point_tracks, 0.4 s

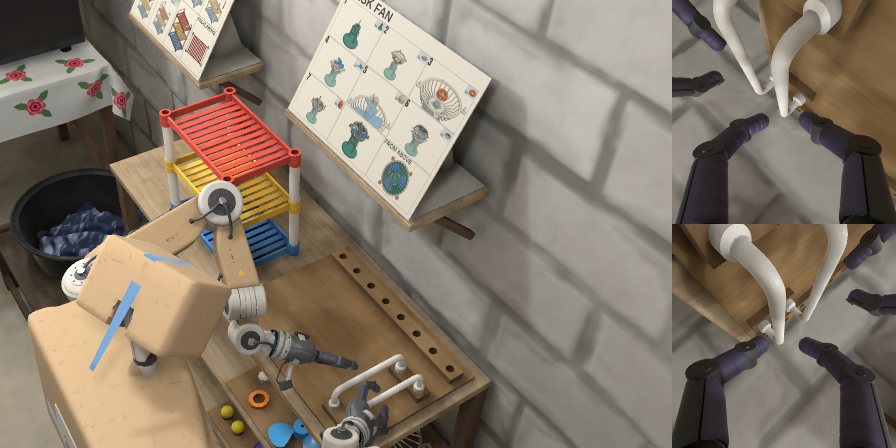R 90 361 1712, 35 -19 92, -36 -93 -5, 27, tips 0 -22 146, 0 22 147. L 23 300 1776, 87 32 38, -43 11 90, 28, tips 0 22 146, 0 -22 147. Base. Camera 1528, 4 -73 -68
0: (359.5, 423.2, 1.602)
1: (382.9, 409.7, 1.714)
2: (374.5, 388.5, 1.711)
3: (0.000, -0.022, 0.146)
4: (0.000, 0.022, 0.147)
10: (295.9, 349.1, 1.730)
11: (341.0, 363.4, 1.797)
12: (351.0, 364.4, 1.754)
13: (0.000, 0.022, 0.146)
14: (0.000, -0.022, 0.147)
base: (0.000, 0.000, 0.000)

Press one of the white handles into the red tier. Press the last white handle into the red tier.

0: (359.5, 425.1, 1.605)
1: (382.7, 410.9, 1.717)
2: (374.2, 389.9, 1.714)
10: (295.7, 350.4, 1.732)
11: (340.8, 364.6, 1.799)
12: (350.7, 365.6, 1.757)
